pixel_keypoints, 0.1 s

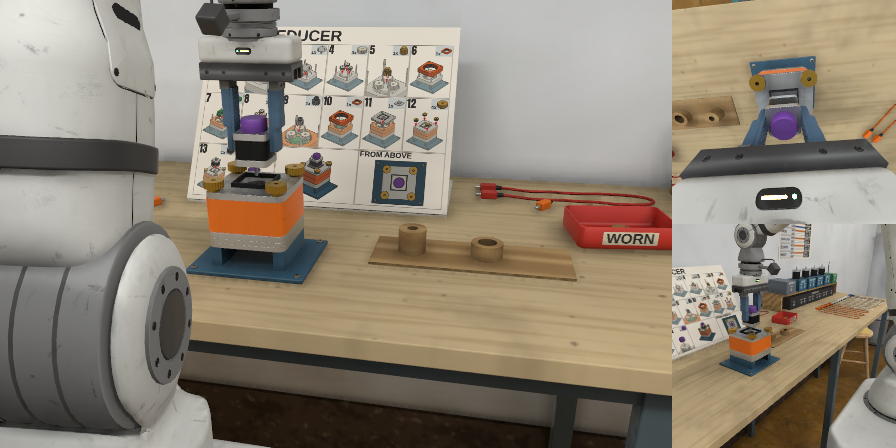R -98 -101 776, 1 94 35, -97 -7 21, 42. Base. Camera 334, -1 -94 -35

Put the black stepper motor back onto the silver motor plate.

R413222501440376501397374500 B500500500
